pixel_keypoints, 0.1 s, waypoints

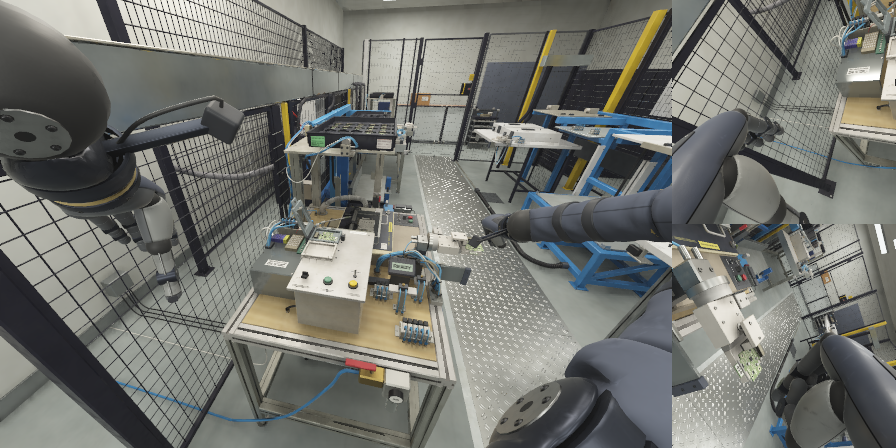R 475 57 737, 42 62 66, -8 -70 71, 0, tips 21 44 80, 17 48 125, 6 44 74, -10 40 66, -22 38 60. L -210 48 307, 0 86 51, 54 43 -72, 96, tips 15 12 123, 21 -106 124, 4 -106 125, -13 -107 122, -28 -104 102. Camera 1376, 0 -86 -51

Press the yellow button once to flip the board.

R634481473635528472632521473t500500501i500501500m500500500r500500501l500500500 L293417498
